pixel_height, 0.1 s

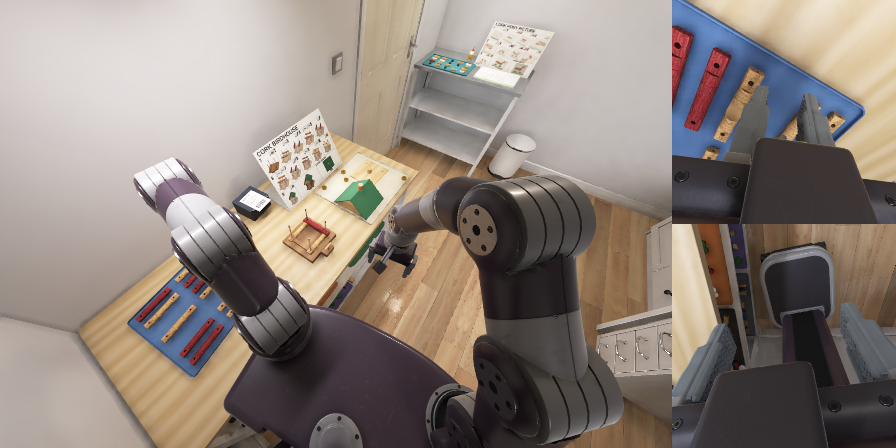R 153 639 306, 0 100 0, 90 0 -44, 94. L -393 786 404, 1 100 0, 99 -1 -15, 28. Base. Head 26 55. Camera 889, 0 82 58, 100 0 0

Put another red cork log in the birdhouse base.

R387264250 L213265089500519501500 B500500500
